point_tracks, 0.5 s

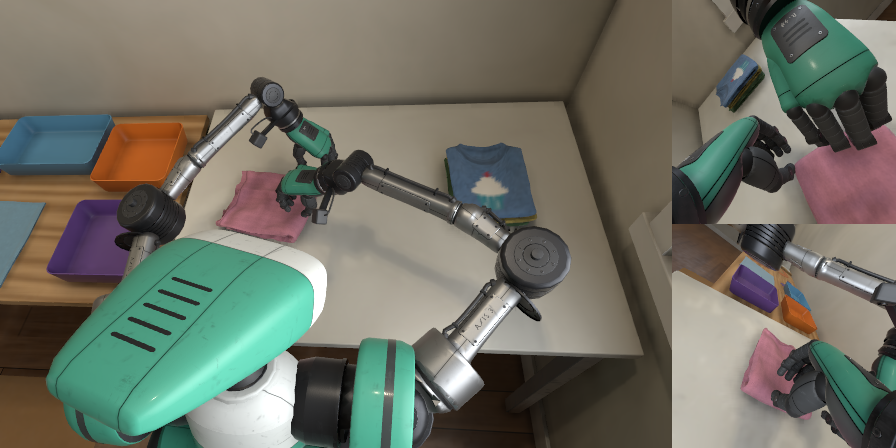R -87 -33 949, -9 48 87, -91 -40 12, 23, tips 15 28 124, 21 65 125, 4 66 125, -12 68 122, -28 69 109. L -55 -126 1010, -6 50 87, -95 -28 9, 17, tips 15 -32 123, 21 -63 125, 4 -66 125, -13 -67 121, -27 -69 109. Base. Camera 1642, -9 -54 -84
0: (296.3, 177.1, 0.844)
1: (304.2, 211.9, 0.946)
2: (286.8, 204.3, 0.951)
3: (0.015, 0.028, 0.124)
4: (0.021, 0.065, 0.125)
5: (0.004, 0.066, 0.125)
6: (-0.012, 0.068, 0.122)
7: (-0.028, 0.069, 0.109)
10: (312.5, 135.4, 0.906)
11: (304.1, 167.5, 1.012)
12: (319.1, 171.8, 1.008)
13: (0.015, -0.032, 0.123)
14: (0.021, -0.063, 0.125)
15: (0.004, -0.066, 0.125)
16: (-0.013, -0.067, 0.121)
17: (-0.027, -0.069, 0.109)
base: (0.000, 0.000, 0.000)

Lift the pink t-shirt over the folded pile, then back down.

0: (299.2, 183.0, 0.861)
1: (306.1, 216.4, 0.964)
2: (287.7, 209.4, 0.967)
3: (0.015, 0.026, 0.124)
4: (0.021, 0.066, 0.125)
10: (315.5, 141.7, 0.921)
11: (303.9, 171.6, 1.027)
12: (321.5, 177.0, 1.024)
13: (0.015, -0.027, 0.124)
14: (0.021, -0.067, 0.125)
16: (-0.013, -0.068, 0.122)
